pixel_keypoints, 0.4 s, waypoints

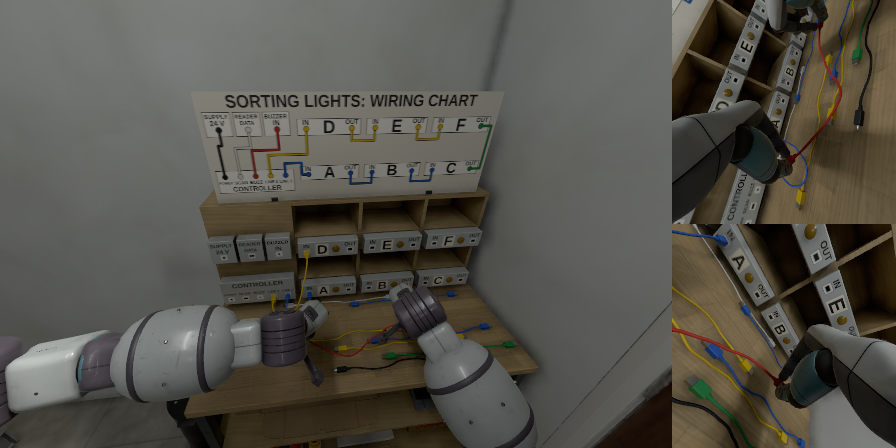R 225 275 731, 44 68 59, -21 -56 80, 0, tips 20 43 153, 24 71 156, 9 55 84. L -93 298 688, -35 60 72, -55 49 -68, 0, tips 19 -43 154, 25 -68 155, 9 -55 79. Base. Head 0 29. Camera 695, 0 -88 -48

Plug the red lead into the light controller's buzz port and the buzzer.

R543612476558647478555638478t501505498i501495499m500500500 L453647460444669474450661472t502489497i501509497m500500500 B500500500
